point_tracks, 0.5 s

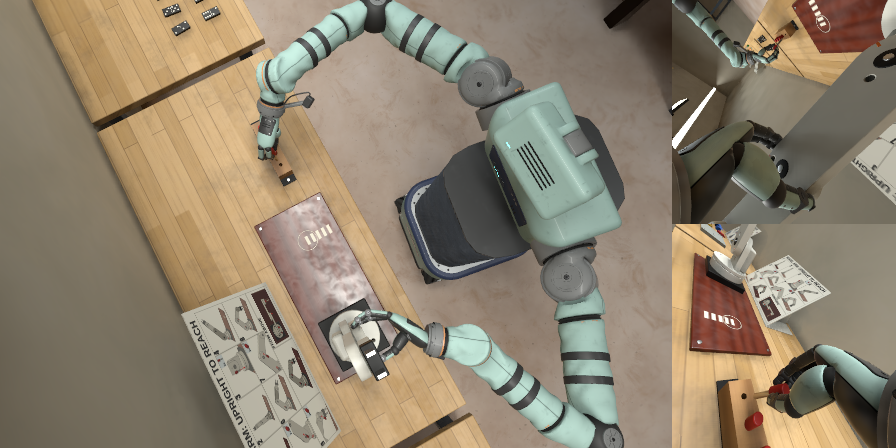R -159 -181 1185, -1 31 95, -39 87 -29, 9, tips 13 28 104, 18 50 105, 3 50 105. L 58 231 919, -88 46 -7, 47 88 -13, 66, tips 13 0 104, 18 -79 106, 4 -79 105. Base. Camera 2055, 0 -14 -99
0: (265.0, 126.2, 1.071)
1: (273.8, 145.7, 1.189)
2: (268.8, 155.4, 1.181)
3: (0.013, 0.028, 0.104)
4: (0.018, 0.050, 0.105)
5: (0.003, 0.050, 0.105)
10: (419.1, 312.9, 0.928)
11: (375.7, 362.5, 0.914)
12: (354.7, 322.2, 0.925)
13: (0.013, 0.000, 0.104)
14: (0.018, -0.079, 0.106)
15: (0.004, -0.079, 0.105)
base: (0.000, 0.000, 0.000)

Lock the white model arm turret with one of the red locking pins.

0: (273.8, 134.6, 1.057)
1: (279.8, 154.5, 1.175)
2: (276.9, 161.4, 1.169)
3: (0.014, 0.030, 0.103)
4: (0.017, 0.047, 0.104)
5: (0.003, 0.049, 0.105)
10: (419.1, 312.3, 0.927)
11: (373.9, 358.5, 0.914)
12: (356.5, 325.2, 0.923)
13: (0.013, -0.037, 0.099)
14: (0.017, -0.056, 0.105)
15: (0.003, -0.067, 0.105)
